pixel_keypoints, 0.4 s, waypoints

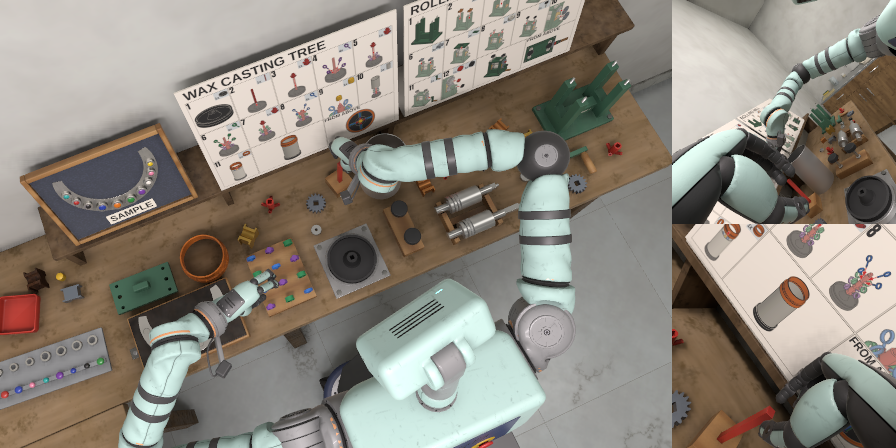R 10 -136 1285, -5 22 97, -57 -80 15, 13, tips 13 21 104, 13 57 105, 5 36 63. L -128 124 1093, 39 -6 92, -59 75 30, 24, tips 13 -21 104, 18 -57 105, 4 -58 105. Base. Camera 1337, 0 -28 -96

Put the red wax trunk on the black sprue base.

R507382513509421511498400512t500500500i500500500m500500499 L395615500t500500500i500500500m500500500 B500500500
